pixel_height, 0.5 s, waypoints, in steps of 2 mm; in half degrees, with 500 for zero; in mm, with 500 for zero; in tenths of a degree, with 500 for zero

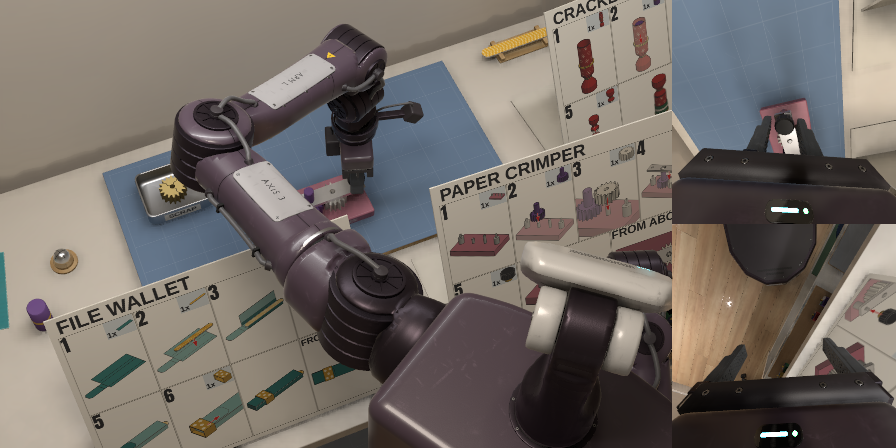R 343 1433 666, 0 100 0, -79 0 61, 110. L 1 1465 987, 1 100 0, 6 0 -100, 36. Base. Camera 2345, -2 85 52, 100 2 0

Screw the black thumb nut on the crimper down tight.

R602350456500500500500 L355175439499376500500 B500500500
